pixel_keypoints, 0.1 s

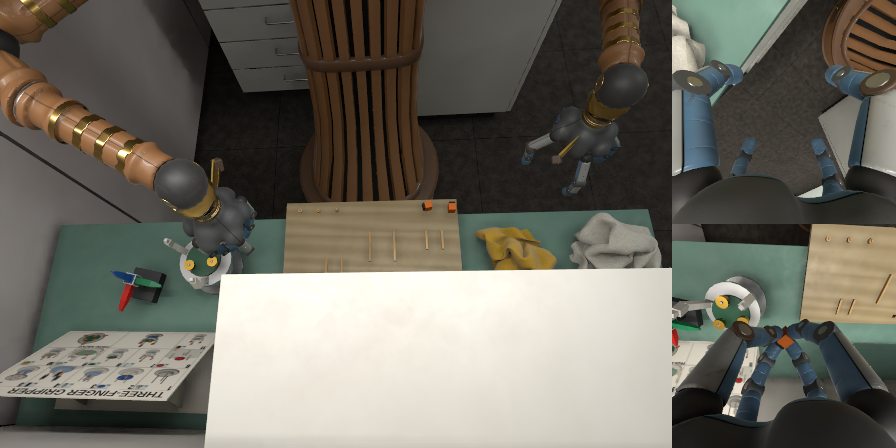R -218 33 965, 11 34 93, 72 62 -31, 12, tips 0 -16 178, 19 0 179, 0 15 178, -17 0 179. L 560 -162 1080, 10 33 94, -99 2 10, 150, tips 0 85 179, 85 0 179, 0 -84 179, -84 0 179. Base. Camera 1125, -10 -33 -94

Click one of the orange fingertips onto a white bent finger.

R361480509379504507385514510t500518488i470500481m500473482r530500480 L745362500687402500762399499t500500500i500500500m500500500r500500500 B500500500
